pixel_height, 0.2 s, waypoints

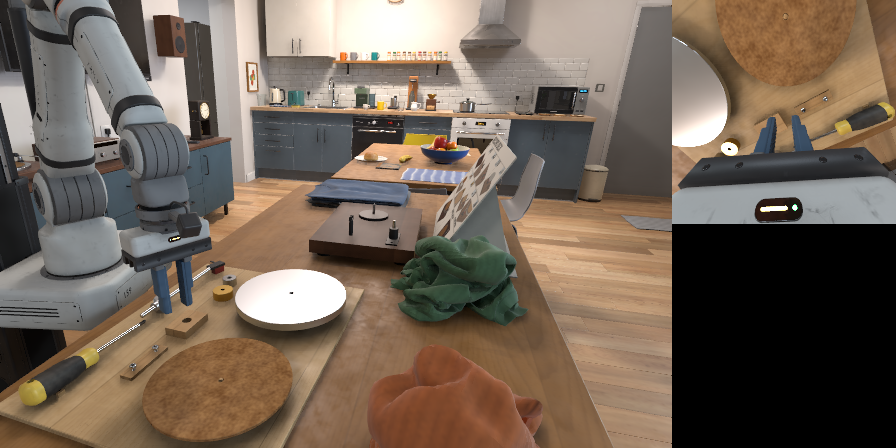R -237 313 538, 1 100 0, -68 1 -73, 22. Base. Camera 401, 1 33 94, 100 -2 0

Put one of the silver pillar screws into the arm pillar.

R159321062499500500500
